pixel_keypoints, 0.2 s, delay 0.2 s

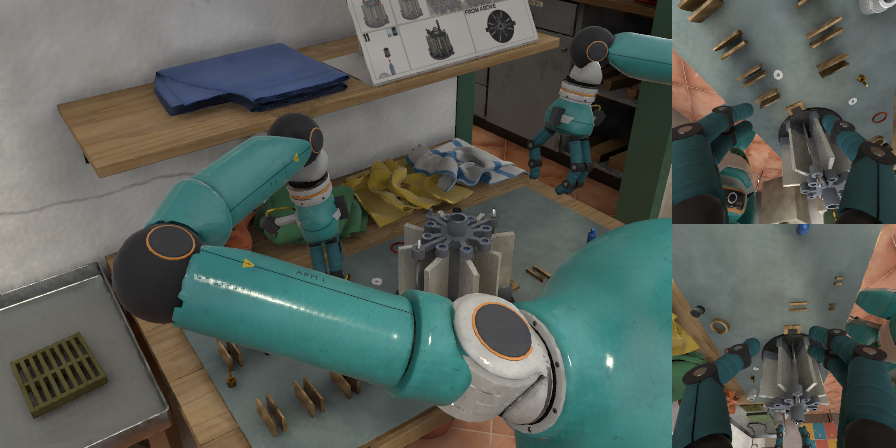R 391 -83 1143, -16 90 41, 51 43 -75, 53, tips 0 -36 145, 12 35 146, -12 35 146. L 2 77 951, 24 80 56, 0 -57 82, 77, tips 0 52 146, 12 -40 142, -12 -43 145. Base. Camera 753, -6 -85 -53

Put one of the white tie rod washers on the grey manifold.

R732336500696419502728444498t500500500i500501500m500501500 L484485509507562491493603520t500485490i500512488m500519486 B500500500
